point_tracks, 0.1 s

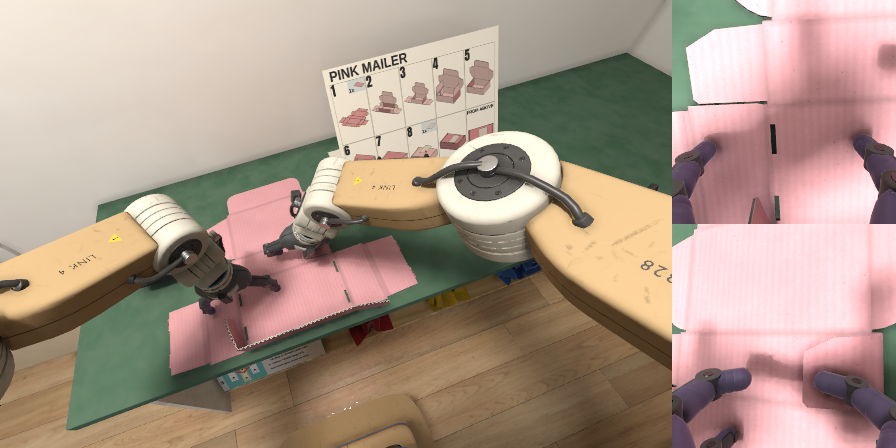R -94 58 681, -30 32 90, 92 -13 36, 49, tips 0 -34 131, 0 32 132. L -192 154 631, 4 47 88, 94 -31 13, 121, tips 0 69 146, 0 -68 146. Base. Camera 610, -7 -56 -83
0: (304.3, 233.2, 0.573)
1: (277.5, 251.5, 0.668)
2: (307.5, 246.4, 0.693)
3: (0.000, -0.034, 0.131)
4: (0.000, 0.032, 0.132)
10: (221.0, 279.7, 0.526)
11: (275.1, 285.9, 0.640)
12: (208.4, 309.5, 0.622)
13: (0.000, 0.069, 0.146)
14: (0.000, -0.068, 0.146)
base: (0.000, 0.000, 0.000)

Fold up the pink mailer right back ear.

0: (304.3, 233.2, 0.574)
1: (277.1, 251.6, 0.668)
2: (307.9, 246.4, 0.694)
3: (0.000, -0.034, 0.132)
4: (0.000, 0.034, 0.132)
10: (221.6, 282.3, 0.531)
11: (271.6, 289.4, 0.645)
12: (212.4, 310.2, 0.629)
13: (0.000, 0.063, 0.148)
14: (0.000, -0.064, 0.148)
